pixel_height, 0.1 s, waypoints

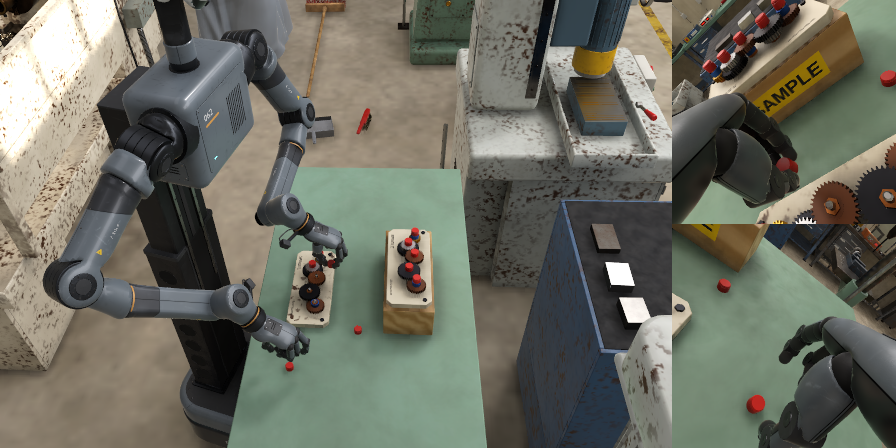R -189 1284 865, 0 100 0, 97 0 -24, 43, tips 17 6 120, 27 87 121, 6 44 75, -13 40 67. L -81 1270 1143, 3 100 0, -100 3 4, 9, tips 15 -33 123, 24 -58 125, 6 -59 124, -13 -40 61. Base. Camera 1358, -4 70 71, 100 5 0

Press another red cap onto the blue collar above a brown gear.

R285351074500500500499t500500500i500500500m500500499r500500499 L318266085500500504491t506463482i498521491m500519490r500500499 B500500500
